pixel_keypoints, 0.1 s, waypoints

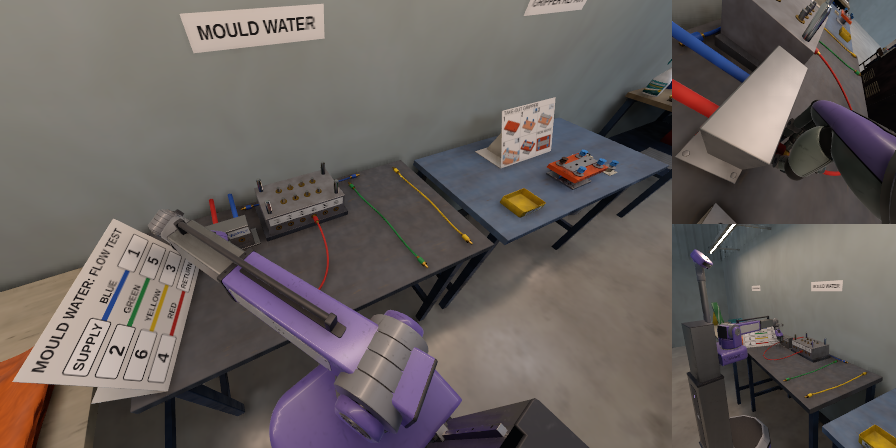R -418 99 906, -16 65 74, 92 -17 34, 12, tips 15 33 123, 24 61 123, 5 58 123, -8 29 63, -17 28 72. Base. Camera 808, 0 -67 -75

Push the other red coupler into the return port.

R378508500378541498391538502t499490501i501516501m500516502r500499505l500502500 B500500500
